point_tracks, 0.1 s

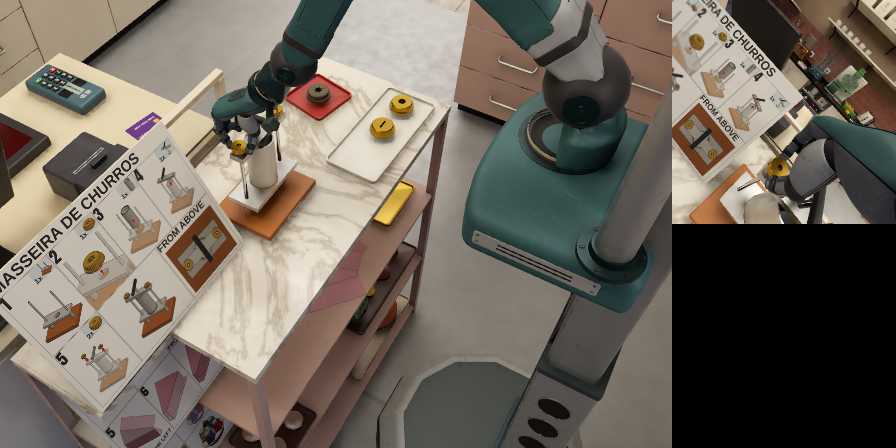R -179 -144 1282, 0 63 78, -94 -27 21, 13, tips 15 26 124, 15 64 125, 6 45 63. Base. Camera 1135, 0 -62 -78
0: (229.7, 93.3, 1.189)
1: (245.3, 146.3, 1.279)
2: (228.9, 141.8, 1.286)
3: (0.015, 0.026, 0.124)
4: (0.015, 0.064, 0.125)
5: (0.006, 0.045, 0.063)
base: (0.000, 0.000, 0.000)

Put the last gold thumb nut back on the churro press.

0: (231.6, 90.9, 1.196)
1: (241.7, 146.2, 1.281)
2: (232.3, 142.9, 1.287)
3: (0.016, 0.038, 0.122)
4: (0.016, 0.053, 0.122)
